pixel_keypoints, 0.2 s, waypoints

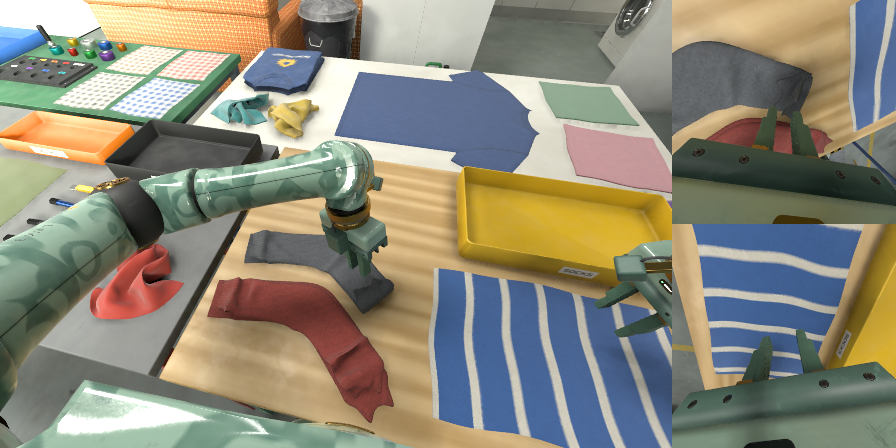R 421 138 431, 0 62 79, -14 -78 61, 33. L 43 78 539, 17 74 65, 66 40 -63, 20. Base. Head 10 52. Camera 1406, 0 -62 -79

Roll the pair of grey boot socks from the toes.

R853580500791662500765611500 L528504471536577496521559489 B500500500
